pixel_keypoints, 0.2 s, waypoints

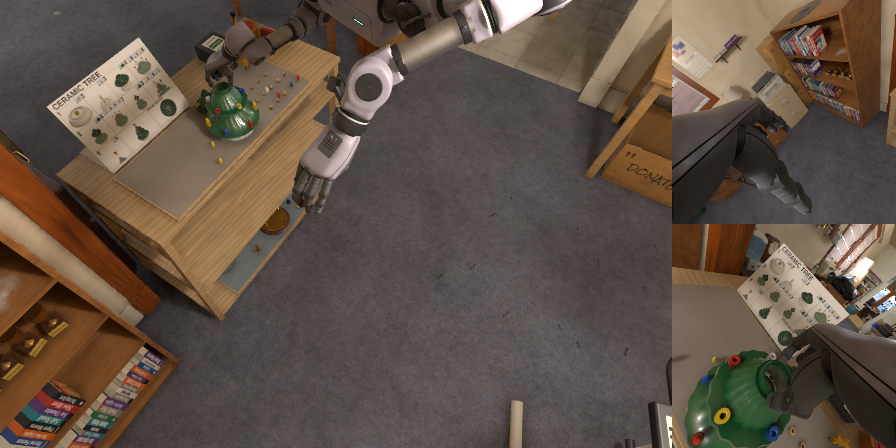R -405 -495 1568, 1 50 86, -99 -12 9, 27, tips 16 18 124, 23 74 125, 5 45 63, -12 43 56, -28 40 51. L -28 -83 868, 2 51 86, 75 -58 32, 96, tips 15 12 123, 26 -105 124, 5 -106 125, -16 -106 122, -40 -102 103. Base. Camera 2172, -2 -51 -86

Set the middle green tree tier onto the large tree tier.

R377250501390292501382292500t506544483i496456479m500500500r500500500l500500500 L481375500 B500500500
